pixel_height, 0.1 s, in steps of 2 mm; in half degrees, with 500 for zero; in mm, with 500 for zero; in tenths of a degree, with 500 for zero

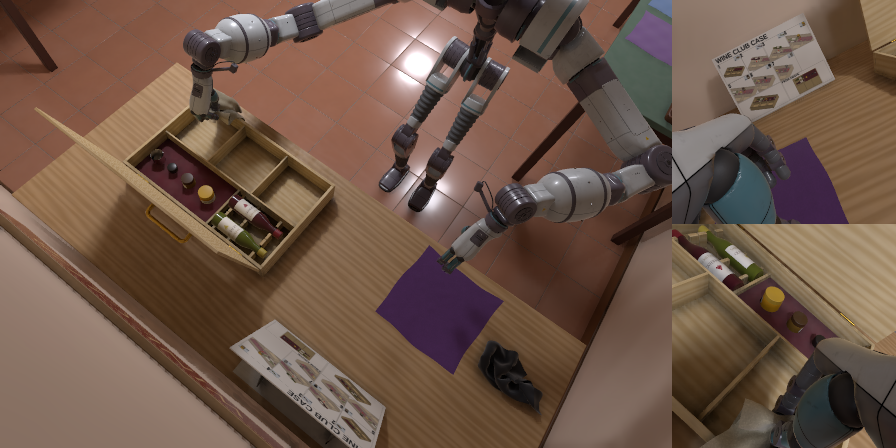R -321 1253 945, 13 96 26, -44 29 -85, 0, tips 21 44 154, 31 64 155, 5 62 155. L 439 1203 444, -11 99 8, 61 0 80, 50, tips 21 -23 153, 30 -93 154, 6 -93 155. Base. Camera 2197, 7 91 40, 100 -8 0

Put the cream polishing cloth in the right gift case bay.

R213114471503492499500t501515496i499490496m501496498 L449252497500500500501t500500500i500500500m500500500 B500500500
